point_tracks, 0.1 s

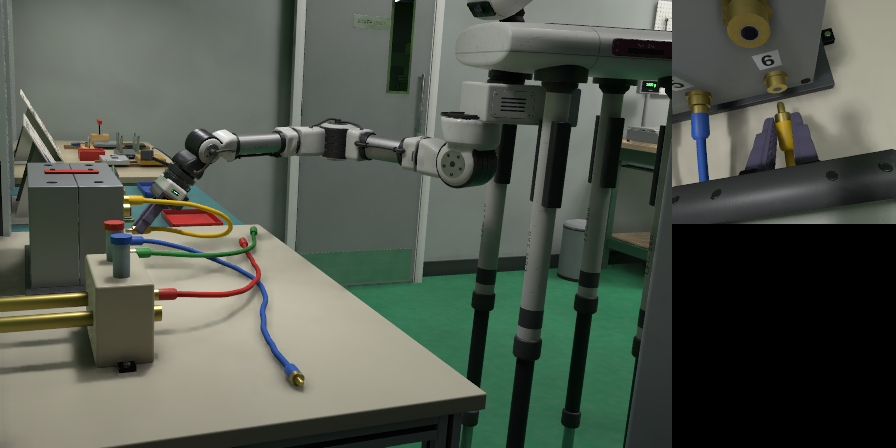R -428 5 1608, -61 79 -7, -38 -21 90, 18. Base. Camera 1281, 6 -98 -21
0: (173.5, 182.2, 1.616)
1: (140.4, 227.2, 1.591)
2: (137.9, 223.5, 1.625)
base: (0.000, 0.000, 0.000)

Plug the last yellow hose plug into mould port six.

0: (168.7, 181.1, 1.612)
1: (134.8, 225.3, 1.594)
2: (133.5, 223.3, 1.612)
